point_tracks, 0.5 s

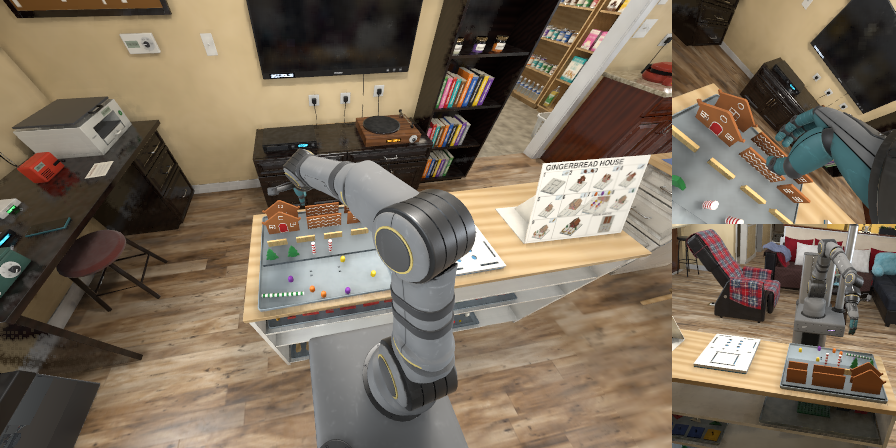R -104 -79 695, 0 64 77, -17 -76 63, 24, tips 13 22 104, 19 58 105, 5 59 105. Base. Camera 1554, 0 -65 -76
0: (296.3, 164.9, 0.602)
1: (301.9, 202.4, 0.681)
2: (300.8, 192.7, 0.708)
3: (0.013, 0.022, 0.104)
4: (0.019, 0.058, 0.105)
5: (0.005, 0.059, 0.105)
base: (0.000, 0.000, 0.000)

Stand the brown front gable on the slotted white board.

0: (270.5, 178.9, 0.694)
1: (277.9, 210.8, 0.772)
2: (277.7, 200.6, 0.803)
3: (0.012, 0.018, 0.105)
4: (0.020, 0.060, 0.106)
5: (0.005, 0.060, 0.106)
